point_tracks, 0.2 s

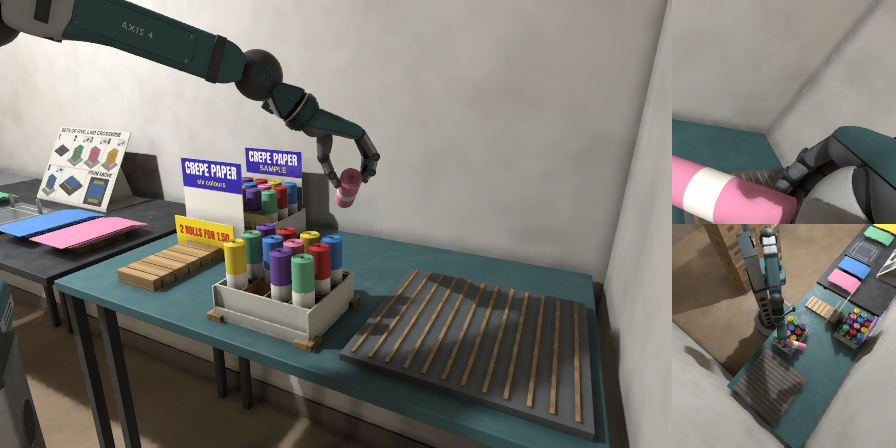R 25 -85 775, 19 88 44, 96 -27 12, 34, tips 15 23 124, 21 72 125, 4 72 125. Base. Camera 432, 0 -95 -32
0: (335.9, 111.0, 0.722)
1: (334.6, 180.2, 0.772)
2: (362.6, 172.6, 0.778)
3: (0.015, 0.023, 0.124)
4: (0.021, 0.072, 0.125)
5: (0.004, 0.072, 0.125)
base: (0.000, 0.000, 0.000)

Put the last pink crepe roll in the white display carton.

0: (323.3, 103.7, 0.724)
1: (329.9, 173.6, 0.764)
2: (349.6, 167.0, 0.773)
3: (0.017, 0.041, 0.119)
4: (0.020, 0.060, 0.122)
5: (0.004, 0.065, 0.123)
